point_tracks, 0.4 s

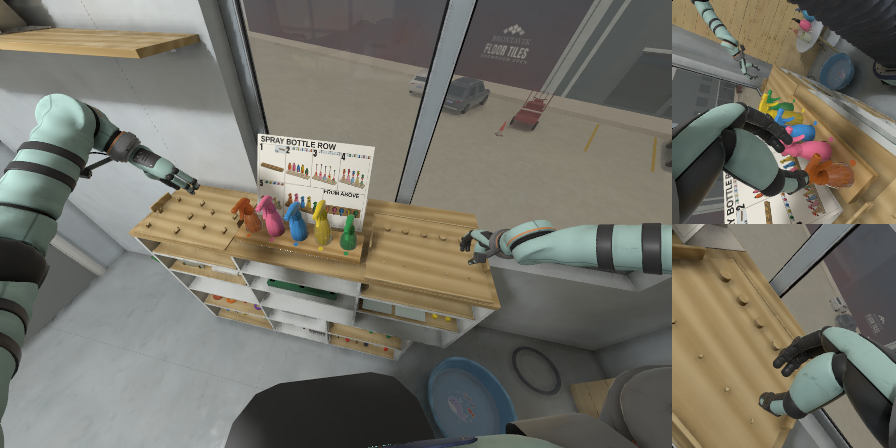R 364 84 615, 1 68 73, 5 -73 68, 29, tips 13 18 104, 20 60 105, 5 61 105. L -376 -88 553, 9 40 91, -97 -19 18, 33, tips 12 -17 104, 18 -62 105, 3 -62 105. Base. Head -6 45. Camera 634, 0 -68 -73
0: (489.3, 224.2, 0.527)
1: (470.8, 261.3, 0.598)
2: (464.4, 246.5, 0.632)
3: (0.013, 0.018, 0.104)
4: (0.020, 0.060, 0.105)
5: (0.005, 0.061, 0.105)
10: (140.1, 154.0, 0.444)
11: (173.9, 185.4, 0.558)
12: (192.0, 188.9, 0.548)
13: (0.012, -0.017, 0.104)
14: (0.018, -0.062, 0.105)
15: (0.003, -0.062, 0.105)
base: (0.000, 0.000, 0.000)
head: (-0.104, 0.783)

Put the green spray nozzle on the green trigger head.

done
